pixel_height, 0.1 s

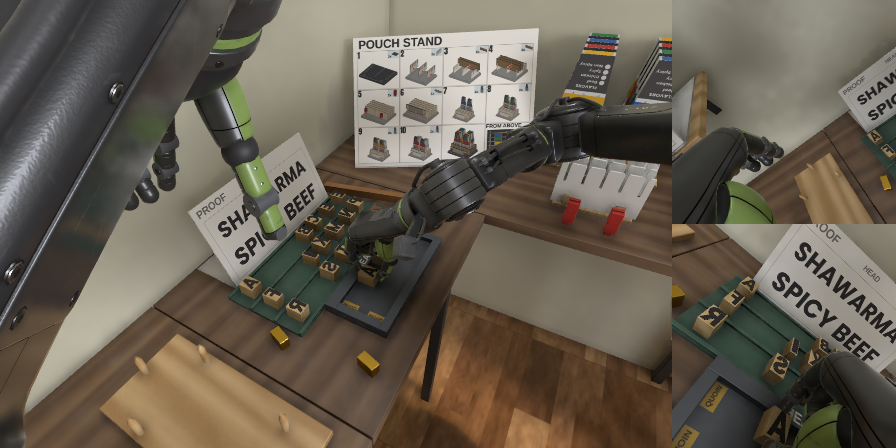R 24 481 451, -4 100 3, -85 -5 52, 14, tips 15 27 124, 15 68 125, 6 45 63, -10 42 56, -22 42 51. L -104 162 229, 0 100 0, 85 0 -53, 96, tips 15 12 123, 21 -106 124, 4 -106 125, -13 -107 122, -28 -104 102. Base. Camera 514, -4 64 77, 100 7 0

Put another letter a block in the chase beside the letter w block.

R368269033500500500504t500496500i500504500m500500500r500500500l501499501 L209199352 B500500500
